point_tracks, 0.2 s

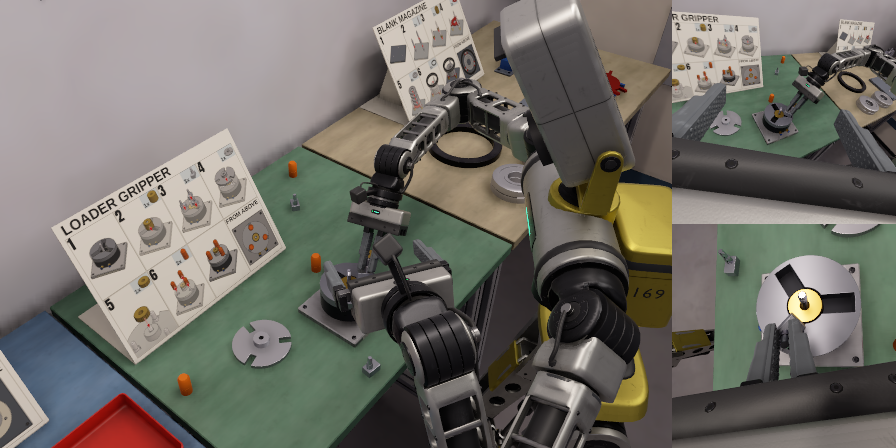R 62 80 1272, -24 97 9, -87 -25 42, 11. L 51 47 822, -24 -36 90, 96 -22 17, 110. Base. Camera 990, -1 -76 -64
0: (381.0, 204.8, 1.261)
1: (373.4, 265.7, 1.265)
2: (359.4, 261.4, 1.278)
10: (406.7, 304.6, 0.714)
11: (422.1, 248.1, 0.833)
12: (325.8, 271.7, 0.811)
base: (0.000, 0.000, 0.000)

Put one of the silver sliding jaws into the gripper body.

0: (382.0, 206.2, 1.259)
1: (371.2, 266.1, 1.268)
2: (362.2, 263.2, 1.277)
